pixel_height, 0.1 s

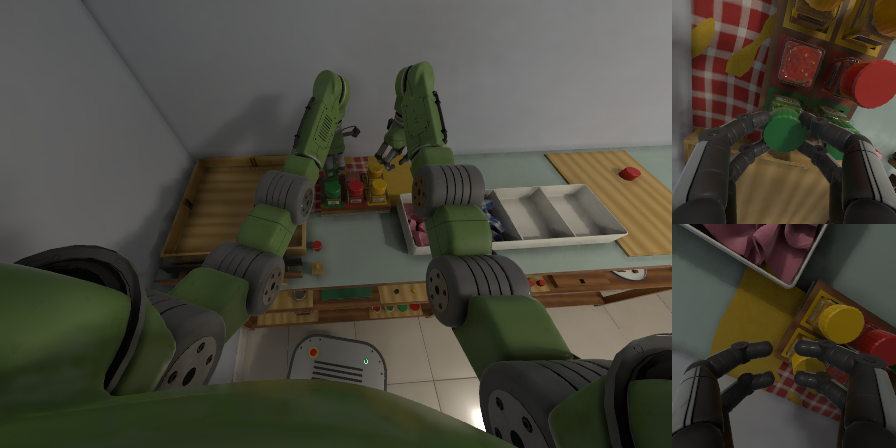R 189 525 573, 0 100 1, -82 0 -57, 21, tips 18 -18 131, 18 18 131, -18 18 130, -18 -18 130. L -16 546 572, -2 100 -2, 31 -1 -95, 30, tips 18 23 146, 18 -23 146, -18 -24 146, -18 23 146. Base. Head 9 57. Camera 660, 0 84 54, 100 0 0

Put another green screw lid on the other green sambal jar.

R392163135500500500501t500500500i500500500m500500500r500500500 L331168112501527499485t499492498i503511497m503511497r503490497 B500500500 E501500
